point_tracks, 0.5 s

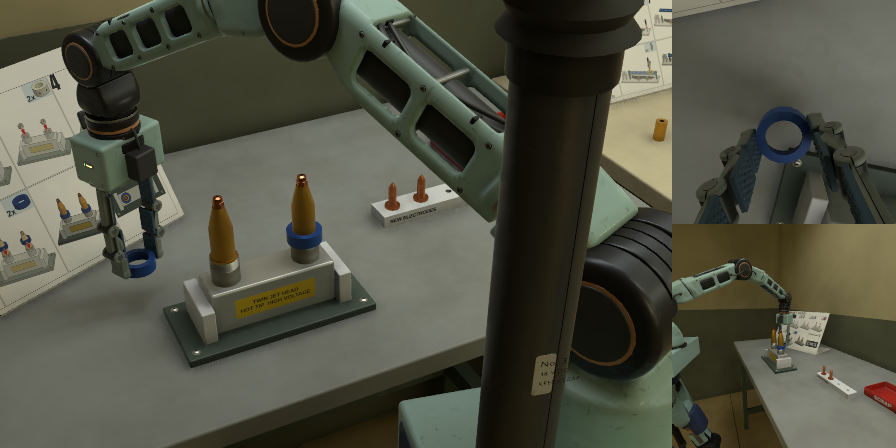R -264 37 1205, 3 84 54, 60 -45 66, 45. Base. Camera 775, -2 -83 -55
0: (121.4, 171.7, 1.140)
1: (116.8, 262.3, 1.184)
2: (153.1, 239.5, 1.226)
base: (0.000, 0.000, 0.000)

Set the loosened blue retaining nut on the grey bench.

0: (126.2, 199.6, 1.163)
1: (119.0, 281.0, 1.218)
2: (159.5, 269.9, 1.238)
